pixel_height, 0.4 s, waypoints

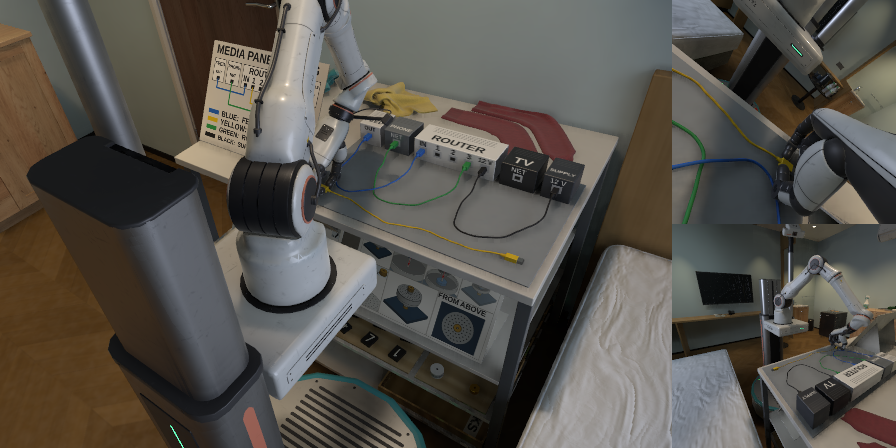R -93 793 1072, -13 99 5, -62 -4 -78, 1, tips 24 50 154, 26 81 155, 9 63 91, -14 60 82, -31 59 74. Base. Camera 797, -5 65 76, 100 8 0

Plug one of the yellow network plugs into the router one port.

R322186017500500500499t501502500i501498500m500500501r500500501l500500501 B500500500
